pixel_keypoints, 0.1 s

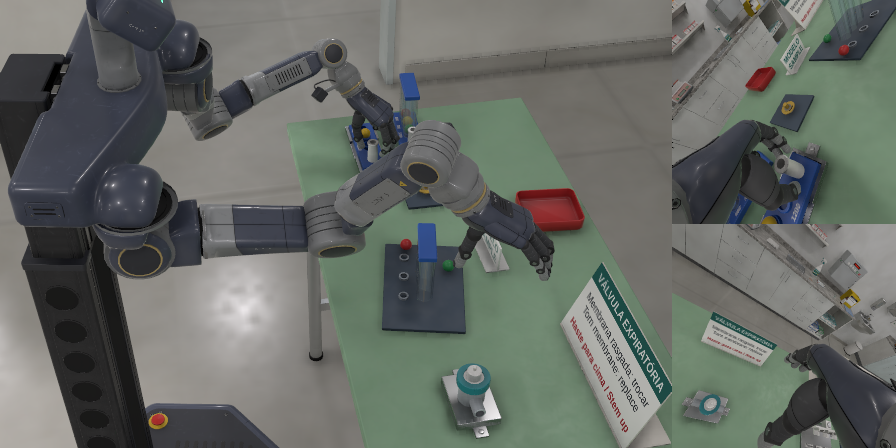R 240 54 1415, 1 75 66, 100 1 -2, 96, tips 15 -12 123, 21 106 124, 4 106 125, -13 107 122, -28 104 102. L 84 -176 2206, 3 75 66, -89 -28 36, 41, tips 15 -19 125, 24 -75 125, 6 -74 125, -10 -41 63, -22 -40 56. Base. Camera 2204, 0 -75 -66

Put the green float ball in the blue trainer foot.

R671460500 L536317499525378499546387500t499499500i500500500m500500500r500499501l501500502 B500500500
